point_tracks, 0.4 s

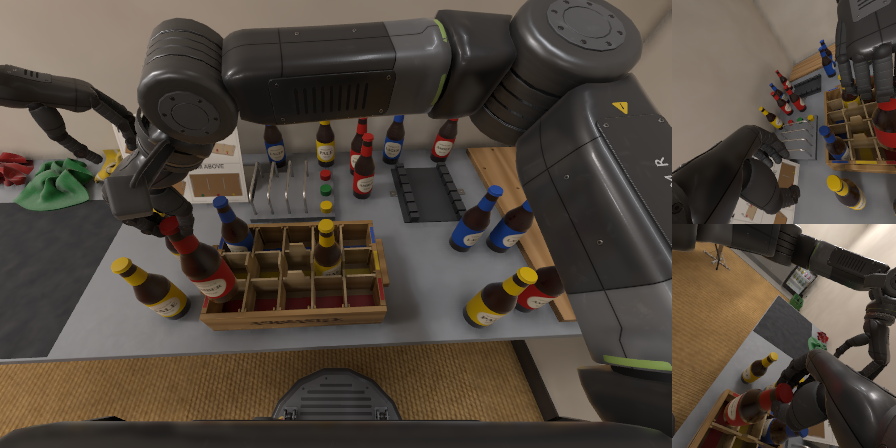R -227 5 366, -3 58 82, -100 -5 0, 19, tips 16 31 124, 21 65 125, 4 64 125, -13 59 122, -28 61 109. L -377 -126 441, 7 57 82, -82 50 -28, 40, tips 15 -19 125, 21 -74 125, 4 -74 126, -13 -75 122, -28 -76 110. Base. Head 0 52. Camera 1418, 0 -61 -79
0: (116.2, 160.4, 0.268)
1: (186.2, 227.4, 0.366)
2: (158.6, 225.9, 0.366)
3: (0.016, 0.031, 0.124)
4: (0.021, 0.065, 0.125)
5: (0.004, 0.064, 0.125)
6: (-0.013, 0.059, 0.122)
7: (-0.028, 0.061, 0.109)
10: (39.9, 73.9, 0.342)
11: (91.5, 155.5, 0.432)
12: (129.3, 140.4, 0.449)
13: (0.015, -0.019, 0.125)
14: (0.021, -0.074, 0.125)
15: (0.004, -0.074, 0.126)
16: (-0.013, -0.075, 0.122)
17: (-0.028, -0.076, 0.110)
base: (0.000, 0.000, 0.000)
head: (0.000, 0.900)

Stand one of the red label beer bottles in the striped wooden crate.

0: (127.7, 176.4, 0.284)
1: (186.8, 236.3, 0.382)
2: (170.5, 235.4, 0.382)
3: (0.017, 0.046, 0.120)
4: (0.020, 0.056, 0.122)
5: (0.005, 0.059, 0.123)
10: (39.3, 74.4, 0.343)
11: (91.0, 155.9, 0.433)
12: (128.8, 140.8, 0.449)
13: (0.015, -0.020, 0.125)
head: (-0.002, 0.900)
